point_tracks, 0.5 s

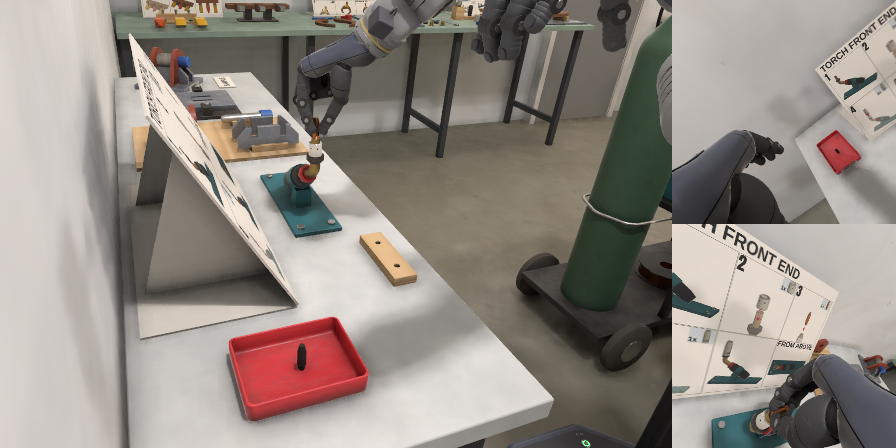R -26 -147 747, -14 85 52, -94 -28 20, 0, tips 16 39 124, 24 54 125, 6 54 126, -10 42 57, -22 41 52. L 165 -141 383, -4 87 50, 94 -13 31, 96, tips 15 12 123, 21 -106 124, 4 -106 125, -13 -107 122, -28 -104 102. Base. Camera 421, 5 -86 -50
0: (327.9, 39.1, 0.685)
1: (323.7, 124.9, 0.745)
2: (311.1, 121.7, 0.749)
3: (0.016, 0.039, 0.124)
4: (0.024, 0.054, 0.125)
5: (0.006, 0.054, 0.126)
6: (-0.010, 0.042, 0.057)
7: (-0.022, 0.041, 0.052)
10: (602.7, -161.7, 0.323)
11: (613.2, 35.0, 0.401)
12: (488.4, 37.4, 0.365)
13: (0.015, 0.012, 0.123)
14: (0.021, -0.106, 0.124)
15: (0.004, -0.106, 0.125)
16: (-0.013, -0.107, 0.122)
17: (-0.028, -0.104, 0.102)
base: (0.000, 0.000, 0.000)

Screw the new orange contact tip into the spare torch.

0: (325.4, 39.5, 0.682)
1: (321.8, 125.4, 0.742)
2: (311.6, 121.0, 0.752)
3: (0.016, 0.045, 0.122)
4: (0.023, 0.051, 0.124)
5: (0.006, 0.050, 0.123)
6: (-0.011, 0.042, 0.057)
7: (-0.021, 0.042, 0.052)
10: (602.6, -161.3, 0.323)
11: (613.1, 35.1, 0.401)
12: (488.4, 37.6, 0.365)
